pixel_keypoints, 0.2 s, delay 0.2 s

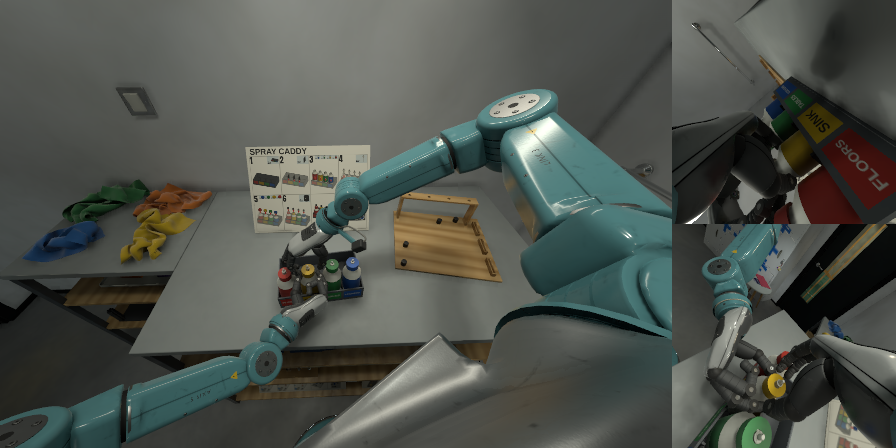R -69 108 573, 1 71 71, -99 12 -11, 43, tips 15 18 125, 24 75 125, 6 76 125. L -69 136 600, -15 -64 75, -99 11 -10, 16, tips 7 -26 123, 14 -69 125, 7 -45 63. Base. Head -32 45. Camera 617, 0 -71 -70

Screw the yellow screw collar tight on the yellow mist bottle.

R467516502482554518460573484t500500500i500500500m500500500 L476646509469582512477580510t509484497i503517495m500500500 B500500500 E499499
